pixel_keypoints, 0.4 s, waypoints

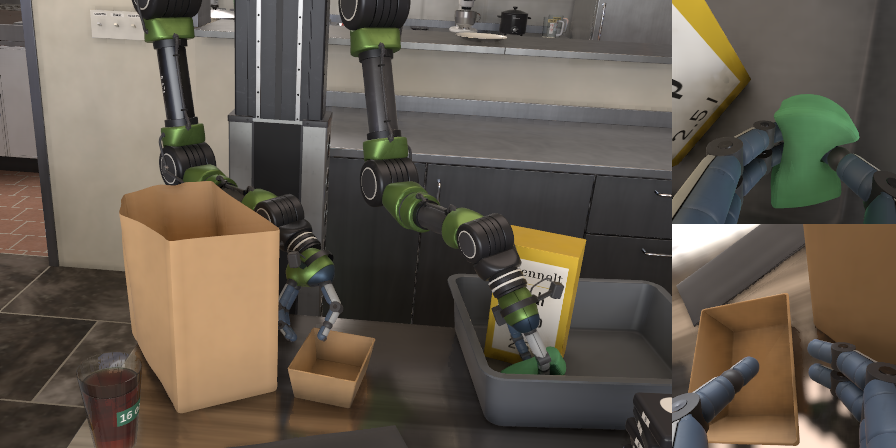R -53 192 1261, -5 94 -33, -96 4 28, 42, tips 0 -30 146, 12 29 147, -12 29 147. L 349 238 1234, 37 84 40, 15 37 -92, 14, tips 0 32 144, 12 1 146, -12 0 146. Camera 722, 5 -93 -36

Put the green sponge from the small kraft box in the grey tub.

R471589504481685502451685502t500500500i500500500m500500500 L679620500699706505696697495t500472490i500521487m500522487
